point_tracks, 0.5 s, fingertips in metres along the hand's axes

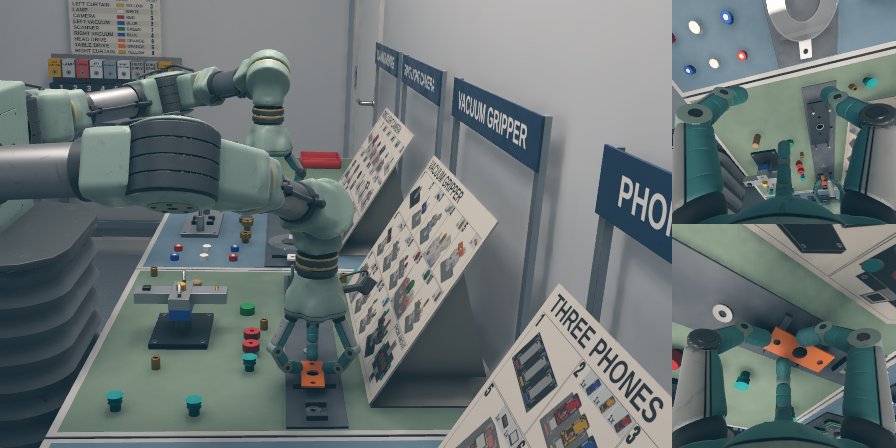R -34 210 1083, -5 96 28, 5 28 -96, 32, tips 0 -24 131, 21 11 132, -22 12 132. L -133 -49 1453, -4 96 29, 93 -7 35, 91, tips 0 54 147, 46 -27 147, -46 -27 147. Base. Camera 523, 4 -96 -28
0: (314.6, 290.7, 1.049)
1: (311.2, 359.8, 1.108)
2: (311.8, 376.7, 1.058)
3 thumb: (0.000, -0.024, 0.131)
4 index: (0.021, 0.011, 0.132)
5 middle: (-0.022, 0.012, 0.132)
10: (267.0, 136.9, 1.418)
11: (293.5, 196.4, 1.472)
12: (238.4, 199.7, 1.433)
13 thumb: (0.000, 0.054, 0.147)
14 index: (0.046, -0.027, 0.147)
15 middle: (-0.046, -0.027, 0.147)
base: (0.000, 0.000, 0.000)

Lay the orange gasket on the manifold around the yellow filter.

0: (268.2, 240.9, 1.079)
1: (267.0, 312.7, 1.130)
2: (266.2, 322.7, 1.095)
3 thumb: (0.000, -0.022, 0.131)
4 index: (0.016, 0.010, 0.130)
5 middle: (-0.017, 0.010, 0.130)
10: (266.9, 136.8, 1.418)
11: (293.4, 196.3, 1.472)
12: (238.3, 199.6, 1.434)
15 middle: (-0.047, -0.027, 0.147)
